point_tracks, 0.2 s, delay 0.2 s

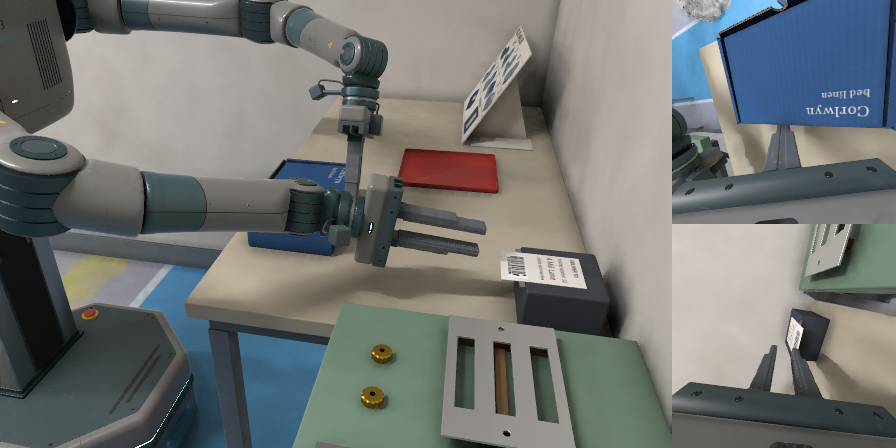R 201 21 801, 98 18 0, -15 86 49, 26. L 27 -44 1016, -9 99 10, 20 -8 98, 0. Base. Camera 1313, -1 -87 -50
0: (391.6, 222.4, 0.802)
1: (476.8, 223.5, 0.790)
2: (468.0, 250.2, 0.813)
10: (355.6, 133.9, 1.004)
11: (350.7, 198.9, 1.025)
12: (348.9, 199.3, 1.006)
base: (0.000, 0.000, 0.000)

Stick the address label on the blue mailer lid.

0: (391.4, 225.5, 0.802)
1: (476.6, 228.7, 0.789)
2: (467.3, 254.9, 0.813)
10: (355.6, 134.0, 1.003)
11: (350.8, 199.0, 1.026)
12: (348.7, 199.4, 1.005)
